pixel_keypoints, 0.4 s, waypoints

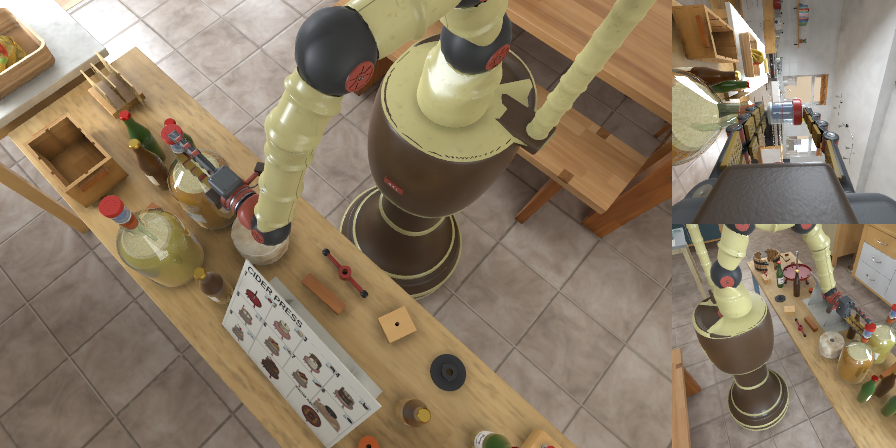R -340 -168 958, -74 -62 25, 0 -37 -93, 63. Base. Camera 1191, 0 -36 -93

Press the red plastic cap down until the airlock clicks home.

R384434500352398495342373505 B500500500
